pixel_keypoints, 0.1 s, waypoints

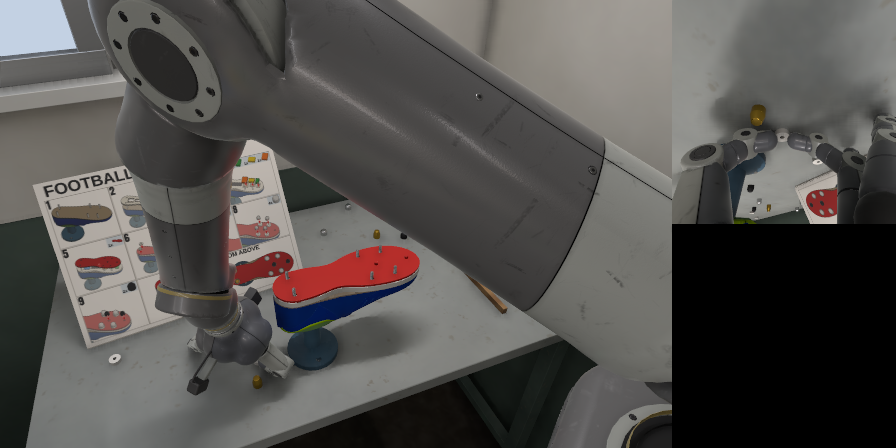R -137 232 785, 13 56 82, -87 -33 36, 11, tips 0 -20 158, 30 117 164, 0 14 161, -30 99 175. Base. Camera 656, -2 -81 -59

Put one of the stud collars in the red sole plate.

R392633457421680464411672460t500504497i500488508m500493497r500499500 B500500500
